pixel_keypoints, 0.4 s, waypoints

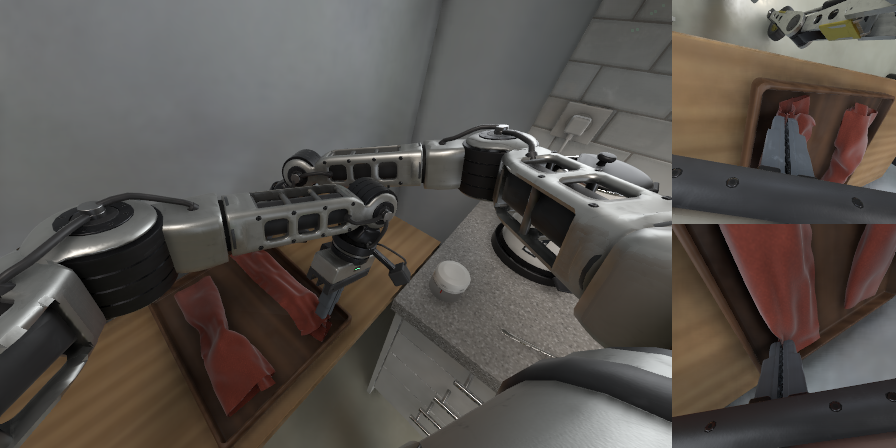R -169 42 543, -55 65 53, -62 11 -78, 2. L -20 149 439, -33 86 38, -62 10 -78, 2. Base. Head -22 45. Camera 448, 0 -71 -71

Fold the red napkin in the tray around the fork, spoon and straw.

R448472511430526517417530497 L517541514485629497498618521 B500500500 E500500
